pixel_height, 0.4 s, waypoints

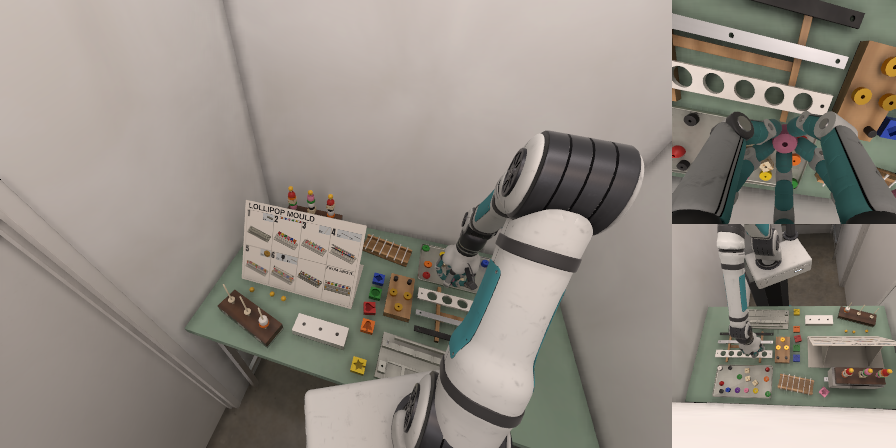R 365 749 484, 0 100 0, -52 0 86, 20, tips 0 -18 146, 18 -6 146, 11 15 146, -10 14 146, -16 -5 146. Base. Camera 878, 0 72 70, 100 0 0

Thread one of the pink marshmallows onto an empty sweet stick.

R409281161500498500485t500510495i487505493m491487492r508489493l512504493 B500500500
